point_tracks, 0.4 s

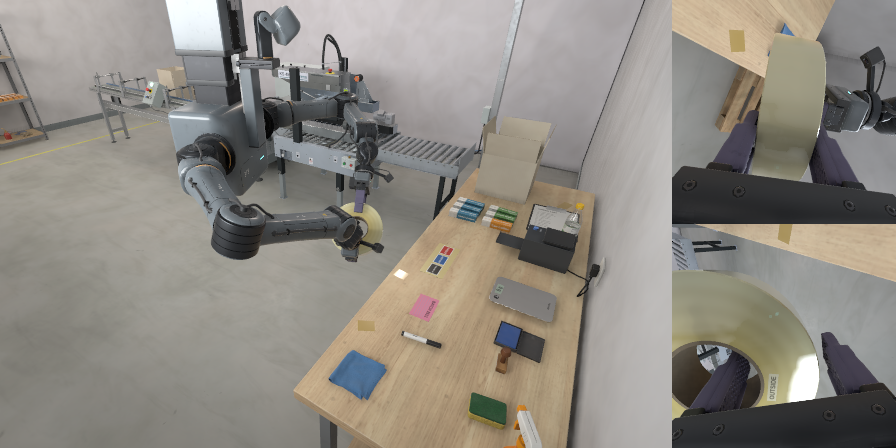R 61 76 1219, 14 23 96, -14 97 -21, 77. L 79 -43 1241, -14 97 -19, -14 -21 -97, 52. Base. Camera 1898, 0 -85 -53
0: (349.7, 239.2, 1.103)
1: (355.2, 231.6, 1.229)
2: (351.4, 260.3, 1.209)
10: (362.8, 176.4, 1.264)
11: (357.4, 207.5, 1.206)
12: (359.2, 212.7, 1.276)
base: (0.000, 0.000, 0.000)

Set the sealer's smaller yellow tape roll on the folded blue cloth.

0: (349.7, 239.2, 1.102)
1: (354.4, 237.7, 1.224)
2: (352.3, 254.0, 1.212)
10: (363.0, 175.9, 1.264)
11: (357.9, 207.3, 1.213)
12: (359.2, 211.5, 1.267)
